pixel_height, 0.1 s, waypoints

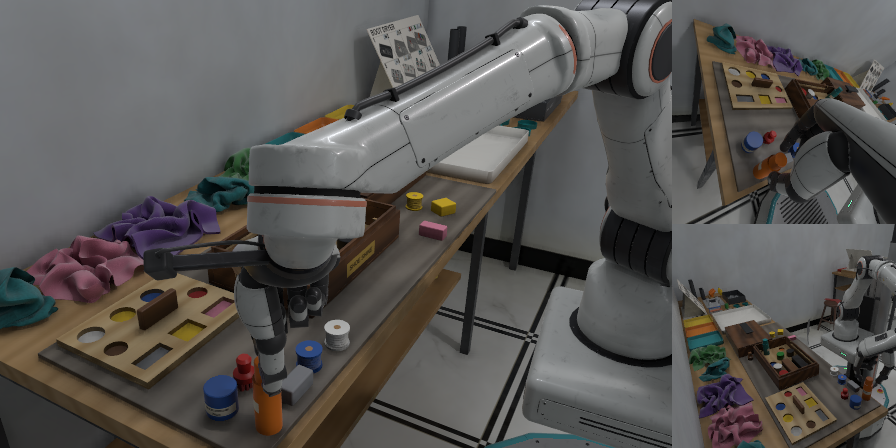R -75 428 528, 0 100 0, -25 0 97, 23, tips 21 35 176, 22 98 178, 9 61 105, -14 57 94, -30 56 84. Camera 536, 0 44 90, 100 -1 0

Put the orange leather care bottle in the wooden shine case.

R265359107500500500494t500505499i500494499m500500498r500500498l500500498
